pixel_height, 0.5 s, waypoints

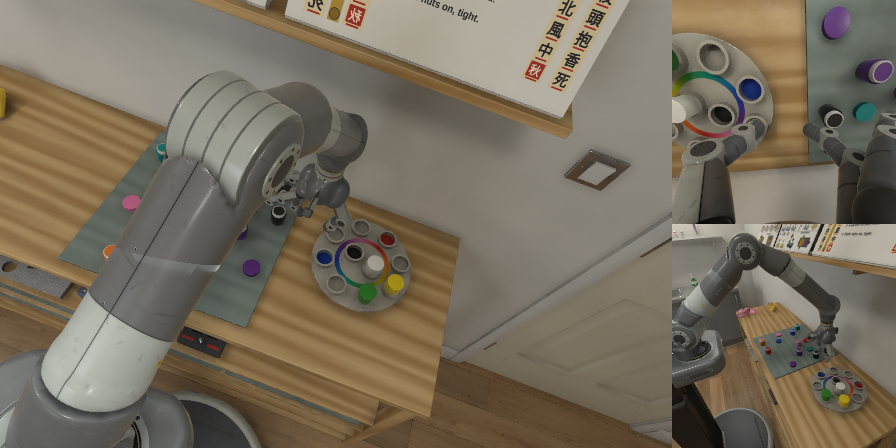R 103 815 551, -3 100 1, -90 -3 44, 52, tips 0 -39 176, 30 122 159, 0 36 178, -30 125 157. Base. Camera 926, 16 82 54, 98 -19 0

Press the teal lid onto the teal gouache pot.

R251187096498563497501t500499500i500503497m500500500r500500500 B500500500
